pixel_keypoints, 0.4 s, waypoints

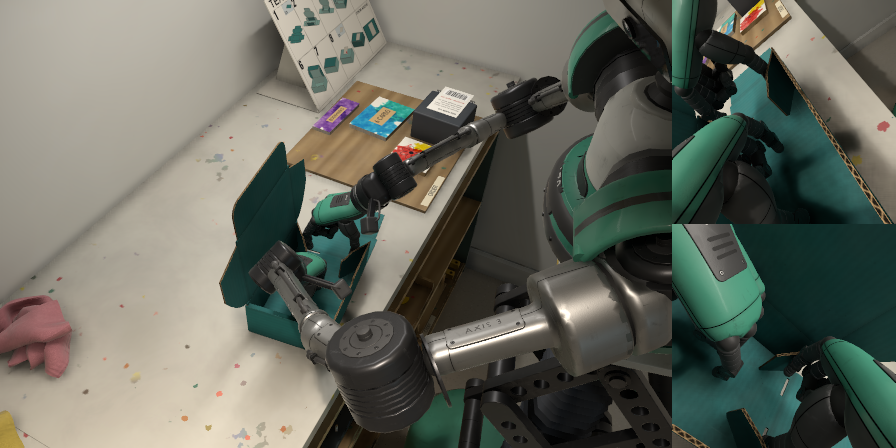R -10 46 1186, -2 70 71, -96 -20 17, 47, tips 14 5 124, 15 89 126, 6 44 74, -10 40 66, -22 39 59. L -48 140 1132, -4 71 70, -35 65 -68, 44, tips 14 -7 123, 15 -88 124, 6 -43 74, -10 -40 66, -21 -39 60. Base. Camera 906, 2 -72 -70

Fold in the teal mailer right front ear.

R490477489508551489471539490t501499500i500500500m500500500r500500500l500500500 L474560509467641510478612502t500491500i502515500m500500500r500500500l501500500 B500500500
